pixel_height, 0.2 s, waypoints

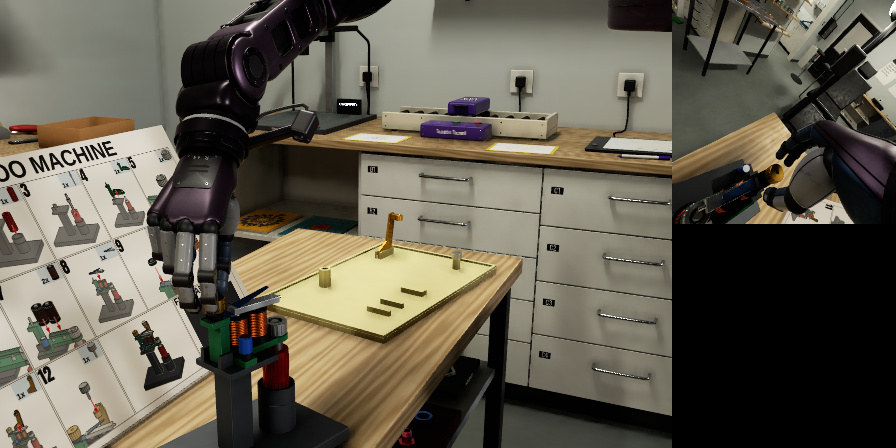R -107 228 603, 0 100 1, -18 1 -98, 33, tips 12 17 104, 20 62 105, 5 62 105, -8 34 55, -18 33 49. Base. Camera 402, 0 27 96, 100 0 0

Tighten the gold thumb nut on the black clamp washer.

R211291174500458500500t500500500i500500500m500500500r500500501l500500500 B500500500
